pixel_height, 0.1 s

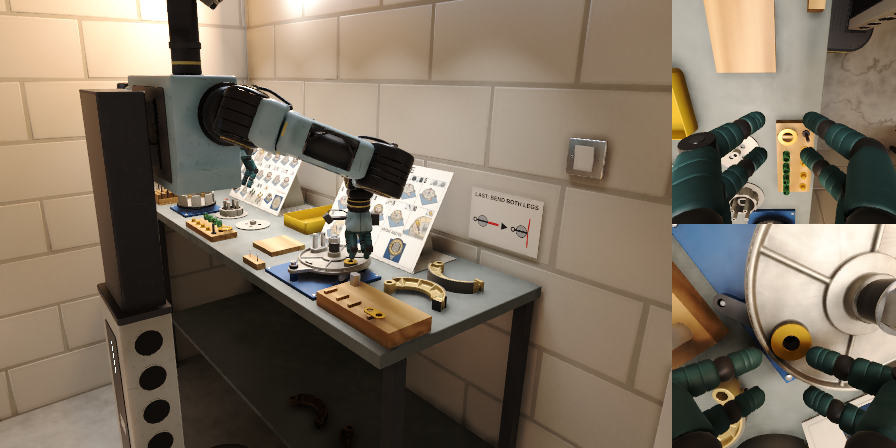R 58 464 1228, 0 100 0, -10 0 100, 30, tips 19 -23 109, 19 24 109, -19 23 109, -19 -23 109. L -300 328 1526, -1 100 0, -81 -1 -59, 32, tips 19 24 131, 19 -24 131, -19 -24 131, -19 23 131. Base. Camera 527, 0 29 96, 100 0 0

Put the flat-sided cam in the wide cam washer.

R358257079500534500499t500500500i500500500m500500500r500500500 L238182200500500500500t500501500i500500500m500499500r500501500 B500500500
